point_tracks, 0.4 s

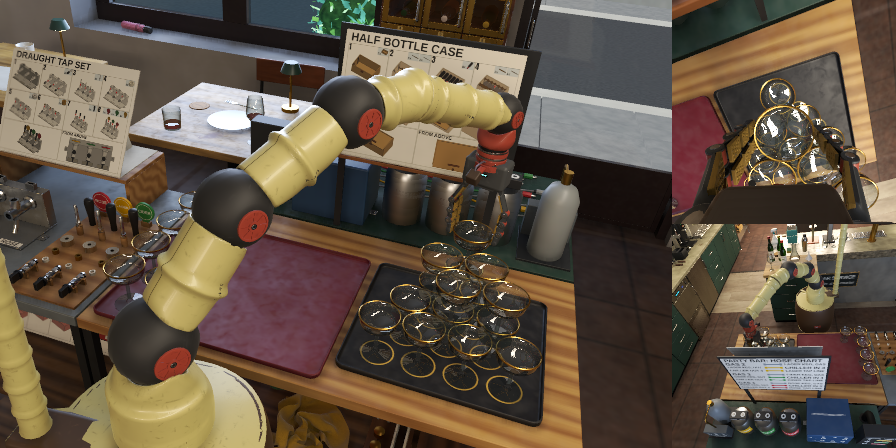R 309 14 1298, -7 84 54, 83 35 -44, 89. Camera 944, 7 -84 -54
0: (484.1, 182.1, 1.234)
1: (450.7, 220.8, 1.322)
2: (496.1, 237.9, 1.275)

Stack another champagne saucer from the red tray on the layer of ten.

0: (483.5, 181.9, 1.232)
1: (451.0, 220.9, 1.319)
2: (494.6, 237.3, 1.274)
